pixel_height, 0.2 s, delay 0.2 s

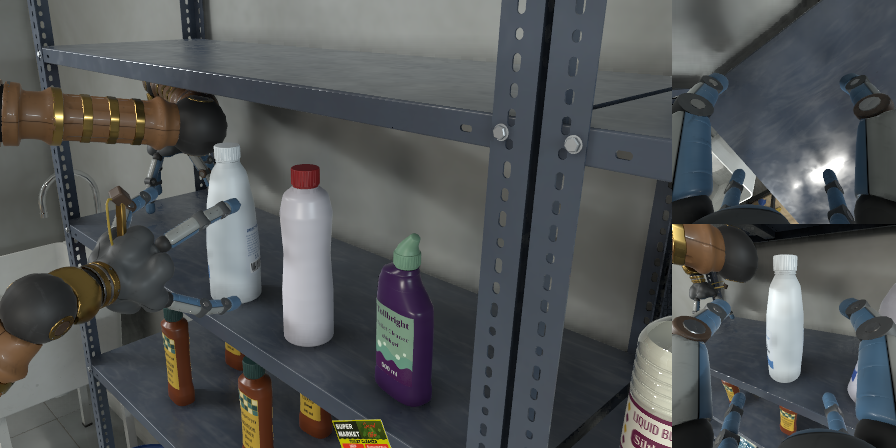R -232 366 911, 41 10 91, 61 70 -36, 195, tips 0 -107 179, 109 0 178, 0 109 179, -109 0 179. L -385 461 1526, 12 99 2, 80 -9 -59, 195, tips 0 110 179, 110 0 179, 0 -110 179, -110 0 179. Camera 498, 0 34 94, 100 0 0

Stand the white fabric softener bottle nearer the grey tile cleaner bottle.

R173251136500502500500t500497500i500500500m500501500r500500500 L185192036500500500500
